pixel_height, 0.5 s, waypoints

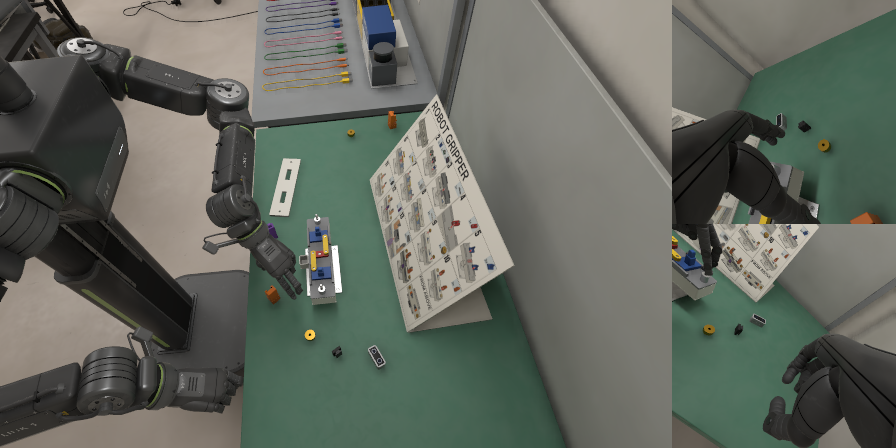R -249 707 136, 1 100 0, 100 -1 8, 9, tips 15 24 91, 15 54 91, 5 37 62, -8 34 56, -18 33 50. L -173 750 364, 1 100 0, -76 1 65, 81, tips 12 10 103, 20 -90 104, 5 -90 105, -8 -34 55, -18 -32 50. Base. Camera 912, -5 83 56, 100 7 0

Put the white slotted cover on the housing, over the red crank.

R226388201500500501501t500500500i500500500m500500500r500500500l500500499 L283279157500500501500t500500500i500500500m500500500r500500500l501500499 B478500499
